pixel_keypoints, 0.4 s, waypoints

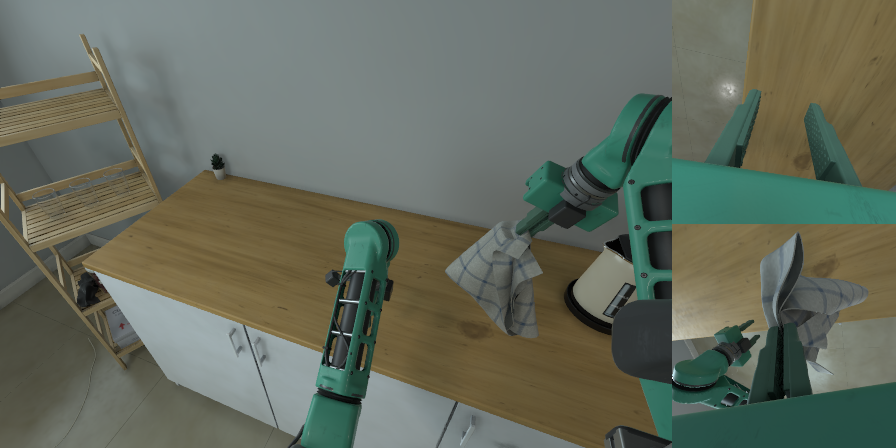R 326 17 608, -20 51 83, 89 45 -7, 4. L 78 206 794, 6 71 70, 37 -67 65, 48. Base. Camera 1655, -3 -77 -63

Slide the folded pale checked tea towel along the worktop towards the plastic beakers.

R720399434656454453670467455 L533586500 B500500500
